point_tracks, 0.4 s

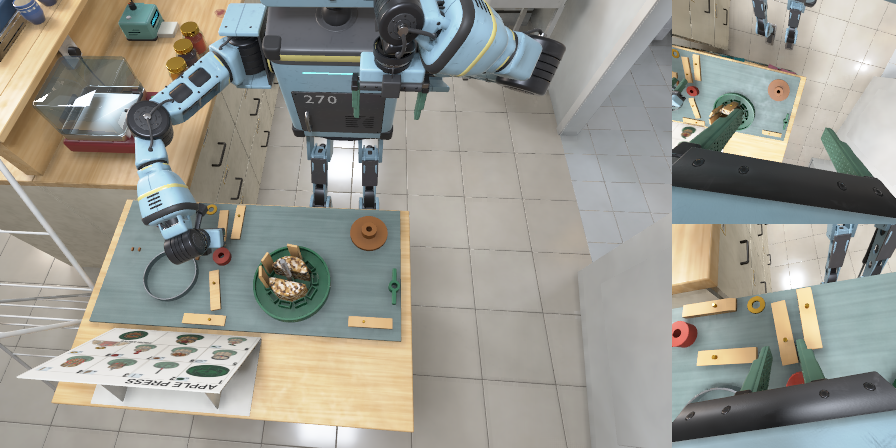R -358 25 1103, 2 -14 99, 100 -4 -3, 35. L 103 -227 754, 4 46 89, 100 5 -7, 110. Base. Camera 1051, -4 -45 -89
0: (198.0, 239.0, 0.984)
1: (204.3, 231.8, 1.104)
2: (222.8, 231.0, 1.102)
10: (391.7, 60.0, 0.647)
11: (418.6, 111.2, 0.749)
12: (353.6, 109.2, 0.758)
base: (0.000, 0.000, 0.000)

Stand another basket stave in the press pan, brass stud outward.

0: (202.8, 241.0, 1.019)
1: (208.6, 233.7, 1.138)
2: (226.4, 233.0, 1.137)
10: (391.6, 60.1, 0.647)
11: (418.5, 111.3, 0.749)
12: (353.6, 109.4, 0.758)
